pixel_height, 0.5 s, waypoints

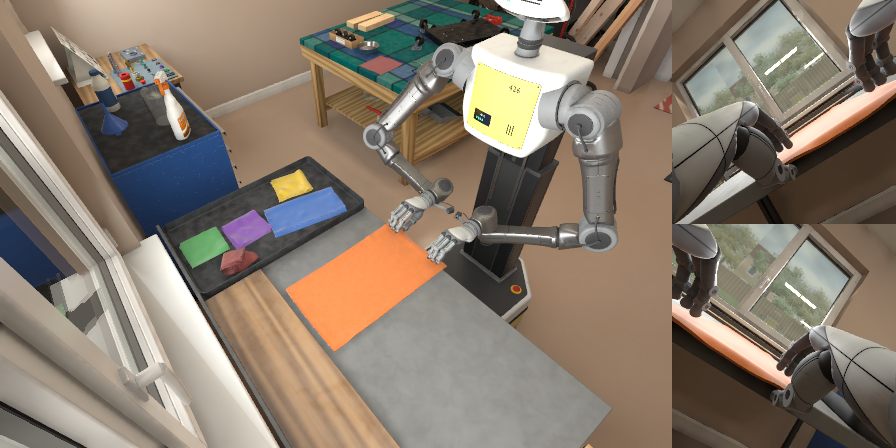R 158 1050 977, -61 65 -45, -52 -76 -39, 31, tips 14 26 134, 25 73 135, 7 73 136, -11 73 131. L 263 1050 840, -61 65 -45, 52 76 39, 27, tips 15 -28 134, 25 -69 136, 6 -73 135, -11 -72 132. Base. Camera 1061, -5 72 70, 100 7 0

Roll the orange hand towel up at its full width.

R399227017505500494481t502509500i500490500m500488500r500490500 L435255018505500493481t502491500i500513500m500510500r500512499 B501499500
